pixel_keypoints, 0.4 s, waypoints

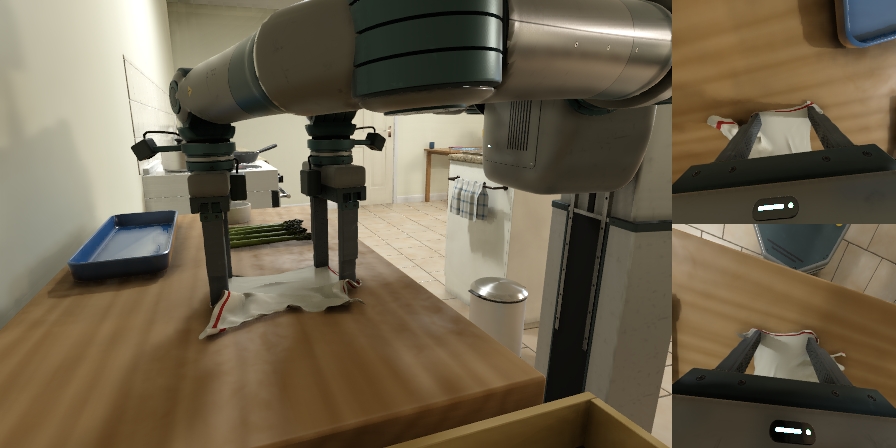R -4 71 631, 2 97 24, 44 21 -87, 85. L -167 86 582, 2 97 24, -21 -23 95, 87. Base. Camera 235, -2 -97 -24

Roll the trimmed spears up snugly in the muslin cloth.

R495458501483553505513586499 L378471500388572497384612504 B500500500
